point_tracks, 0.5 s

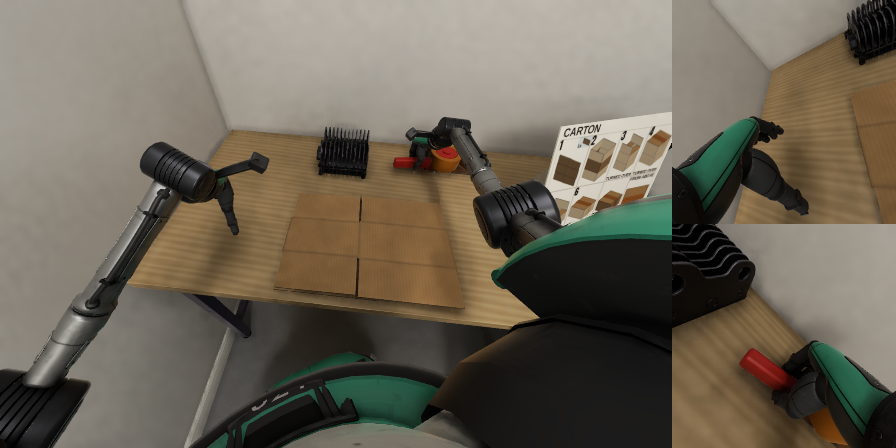R 279 -216 818, -3 61 79, -8 -79 61, 15, tips 16 30 124, 19 61 126, 4 61 125, -12 61 120, -28 60 109. L -238 -32 516, -3 61 79, 39 74 -55, 96, tips 15 12 123, 21 -106 124, 4 -106 125, -13 -107 122, -28 -104 102. Base. Camera 1332, 3 -61 -79
0: (424.3, 131.9, 0.722)
1: (414.2, 166.0, 0.807)
2: (411.4, 159.8, 0.828)
3: (0.016, 0.030, 0.124)
4: (0.019, 0.061, 0.126)
5: (0.004, 0.061, 0.125)
6: (-0.012, 0.061, 0.120)
7: (-0.028, 0.060, 0.109)
10: (208.1, 166.3, 0.421)
11: (233.5, 228.3, 0.484)
12: (226.7, 192.0, 0.548)
13: (0.015, 0.012, 0.123)
14: (0.021, -0.106, 0.124)
15: (0.004, -0.106, 0.125)
16: (-0.013, -0.107, 0.122)
17: (-0.028, -0.104, 0.102)
base: (0.000, 0.000, 0.000)

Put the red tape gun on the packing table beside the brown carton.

0: (435.0, 103.4, 0.653)
1: (422.0, 142.7, 0.742)
2: (420.1, 139.1, 0.755)
3: (0.021, 0.071, 0.102)
4: (0.019, 0.034, 0.113)
5: (0.005, 0.047, 0.119)
6: (-0.012, 0.058, 0.120)
7: (-0.027, 0.057, 0.109)
10: (208.1, 166.4, 0.421)
11: (233.5, 228.4, 0.484)
12: (226.6, 192.1, 0.548)
